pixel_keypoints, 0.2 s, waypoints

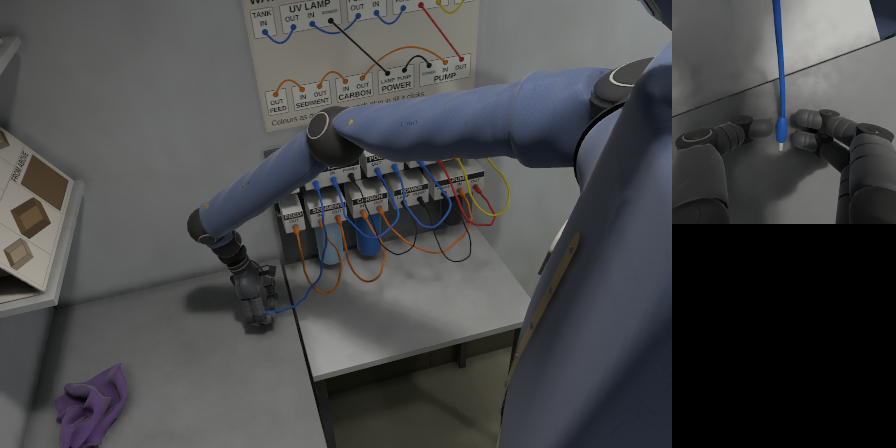R -180 248 1532, 38 76 53, -16 61 -77, 22, tips 0 -23 159, 15 22 160, -15 22 160. Base. Camera 1883, -9 -79 -61

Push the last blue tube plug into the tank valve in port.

R416588502437626500434640504t500500500i500499501m500499500 B500500500
